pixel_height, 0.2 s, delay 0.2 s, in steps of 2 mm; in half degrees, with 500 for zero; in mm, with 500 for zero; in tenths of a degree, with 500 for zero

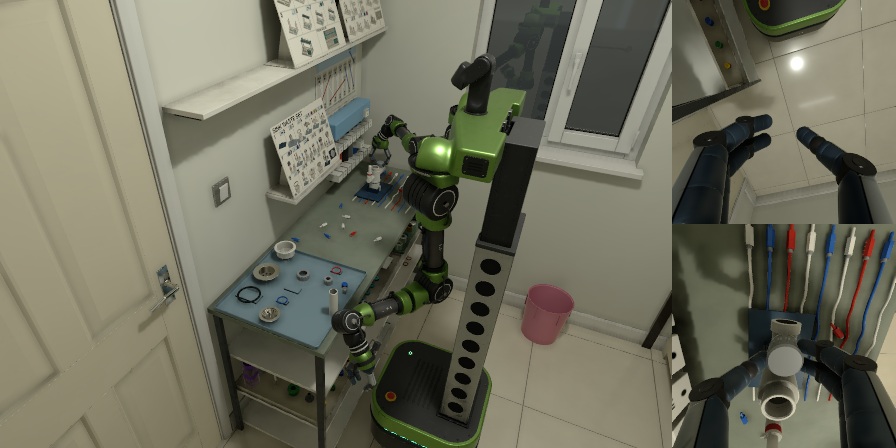R 238 1055 2158, 5 100 -1, 96 -5 -29, 28, tips 0 -23 145, 12 22 146, -12 21 145. L 81 1216 895, 0 100 0, 68 0 -73, 26, tips 0 22 146, 12 -21 146, -12 -21 146. Base. Camera 1980, 0 56 83, 100 0 0

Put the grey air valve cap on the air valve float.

R379164456499500500485t500519494i500483494m500483494 L360382382500500500499i500500500m500500500 B500500500
